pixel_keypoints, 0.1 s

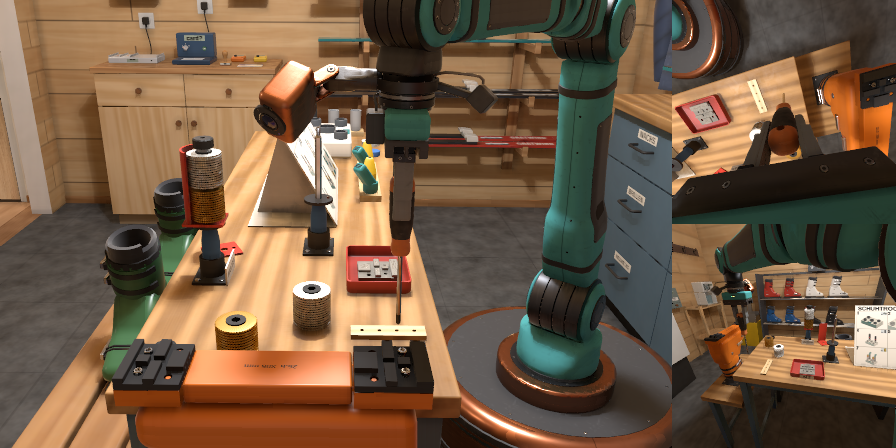R 79 -24 731, -1 92 38, -6 38 -92, 31. Camera 1292, 1 -93 -37

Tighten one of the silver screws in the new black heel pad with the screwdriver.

R570302462557448456574464470
